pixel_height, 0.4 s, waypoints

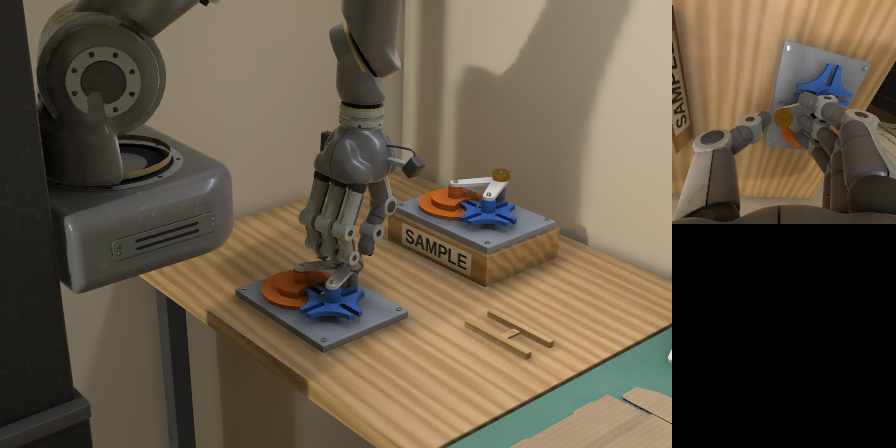R 21 596 1270, -6 100 -6, -66 -8 -75, 35, tips 0 -30 176, 30 27 178, 0 28 178, -30 27 178. Base. Camera 674, 0 41 91, 100 1 0

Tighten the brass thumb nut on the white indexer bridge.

R352245078500466500499t500499500i500500500m500500500r500499500
